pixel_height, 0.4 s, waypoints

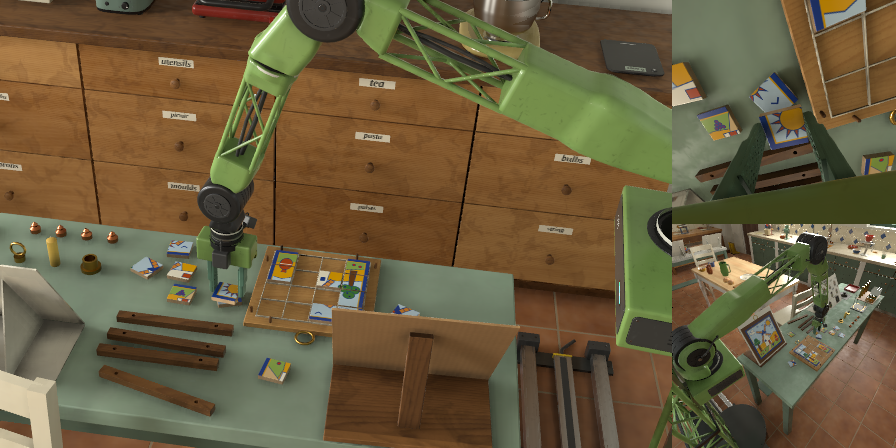R -163 1216 1412, -1 100 0, 97 1 -23, 49. Base. Camera 1262, 3 59 81, 100 -5 0

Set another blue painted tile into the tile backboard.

R267296039500489499494 B500500500
